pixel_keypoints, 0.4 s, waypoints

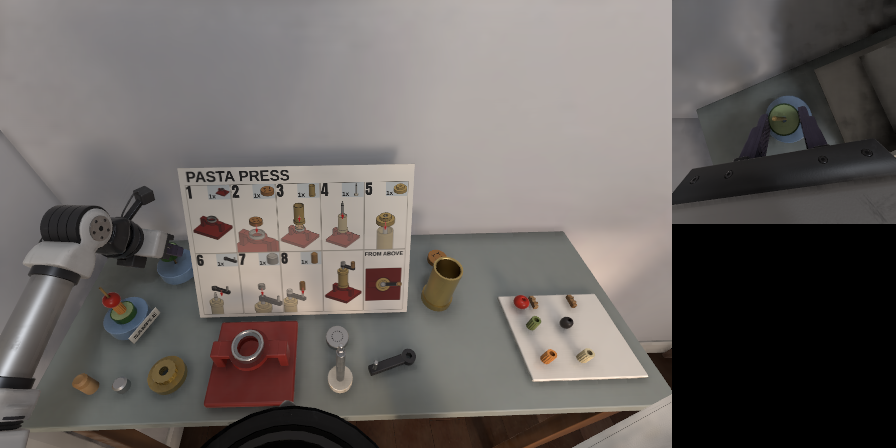R -359 55 692, 7 22 97, 99 10 -10, 40. Base. Camera 1437, 0 -68 -73

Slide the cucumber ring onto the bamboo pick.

R297533525323544520346548521 B500500500
